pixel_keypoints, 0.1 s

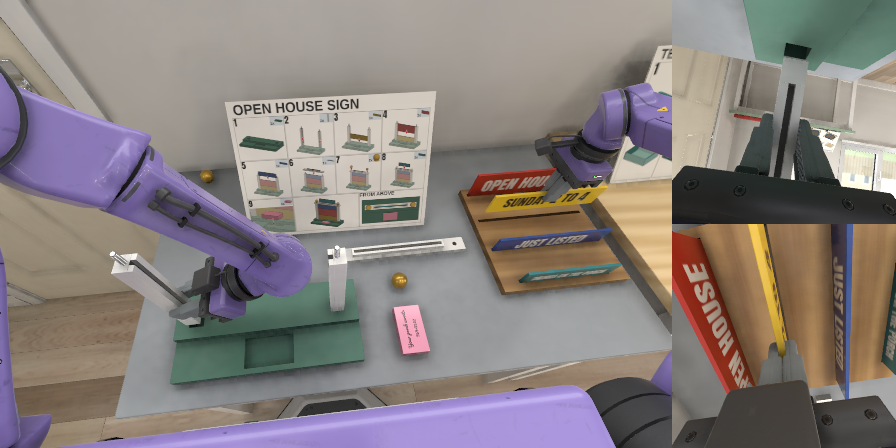R 473 -66 673, 0 56 83, 11 82 -56, 5. L -257 132 510, -86 36 36, 12 83 -55, 25. Base. Head -6 56. Camera 1384, 0 -56 -83

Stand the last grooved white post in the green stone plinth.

R748393499709450497713458502 L400586504347625517348608490 B500500500
